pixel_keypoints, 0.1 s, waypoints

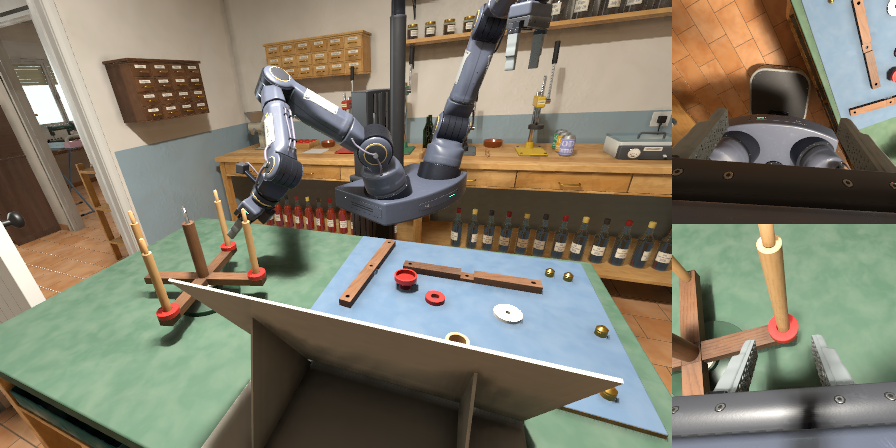R -257 11 821, -62 59 51, 31 -41 85, 54. L 453 -388 746, 7 91 42, -79 31 -53, 110. Base. Camera 459, -7 -91 -42

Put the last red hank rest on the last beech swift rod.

R443460438414512464436493465 L694172499671262499696259499 B500499500
